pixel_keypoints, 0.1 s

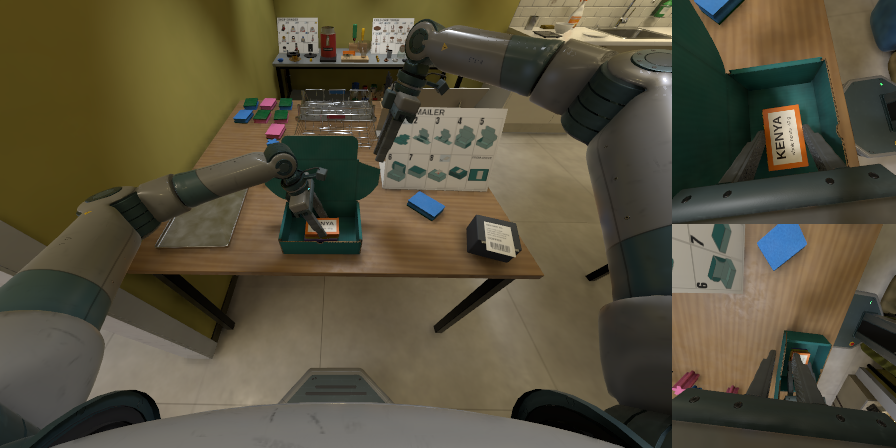R 126 -202 649, -25 69 67, 1 70 -72, 30. L -44 0 732, 35 59 72, 1 77 -64, 69. Base. Head 0 50. Camera 1399, 0 -64 -77

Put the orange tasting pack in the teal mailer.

R560331501 L469464506485515511486486502 B500500500
